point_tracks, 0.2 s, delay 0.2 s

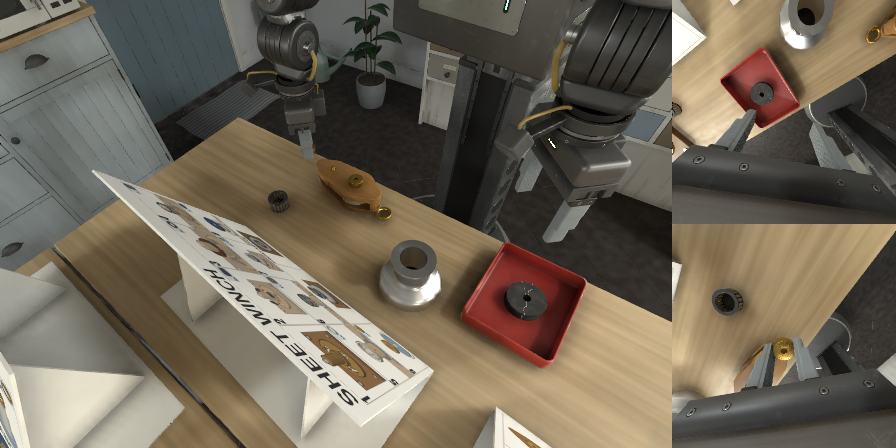R -57 -154 732, 8 63 77, -9 -77 63, 27. L 262 -22 472, 8 62 78, -9 -77 63, 76. Base. Camera 546, -8 -63 -78
0: (296.6, 91.5, 0.639)
1: (307.0, 153.5, 0.717)
2: (306.0, 138.7, 0.747)
10: (579.7, 129.0, 0.378)
11: (523.0, 179.7, 0.502)
12: (556.1, 235.3, 0.442)
base: (0.000, 0.000, 0.000)

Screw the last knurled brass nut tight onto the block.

0: (310.0, 94.4, 0.627)
1: (320.1, 152.3, 0.714)
2: (316.4, 146.4, 0.726)
10: (579.9, 129.2, 0.378)
11: (523.2, 179.8, 0.502)
12: (556.2, 235.4, 0.442)
